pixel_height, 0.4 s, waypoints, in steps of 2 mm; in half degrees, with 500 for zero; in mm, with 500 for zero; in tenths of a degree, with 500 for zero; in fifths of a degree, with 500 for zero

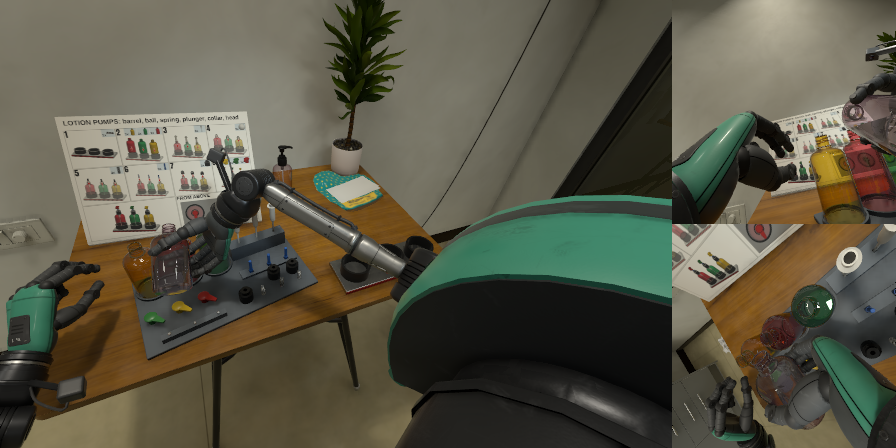R -275 423 385, -79 28 -54, 0 89 46, 51, tips 15 10 124, 21 75 125, 4 77 125, -12 78 122, -28 75 109. L -394 448 345, 9 35 93, 31 88 -36, 15, tips 15 -32 125, 24 -62 126, 6 -62 125, -10 -40 66, -22 -39 59. Base. Head -49 35. Camera 1312, 6 63 77, 100 -9 0

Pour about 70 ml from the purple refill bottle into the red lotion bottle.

R166255444494500497485t501531495i499483497m500490498r500496499l500498500 L091278432500500500499t500500500i500500500m500500500r500500500l500500500
